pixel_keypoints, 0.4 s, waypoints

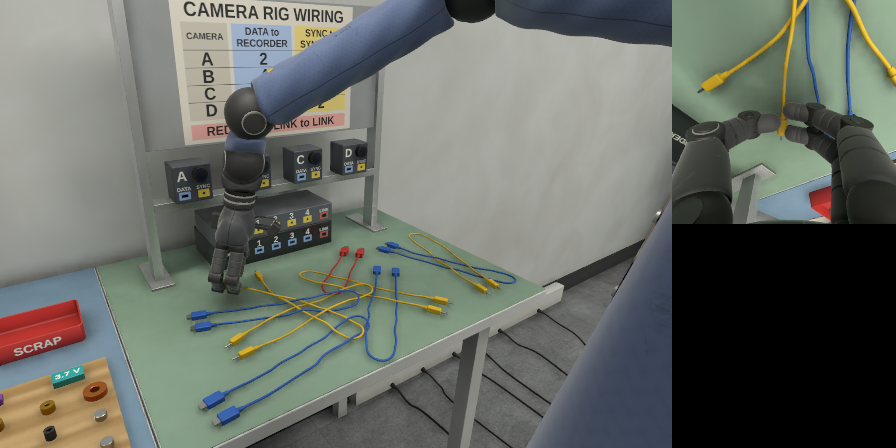R -217 127 911, -17 92 35, -8 34 -94, 2, tips 0 -15 159, 15 8 162, -15 12 161. Base. Camera 1296, 2 -93 -38

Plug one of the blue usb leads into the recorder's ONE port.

R396527504391603501389608508t500517489i500484490m500485492 B500500500
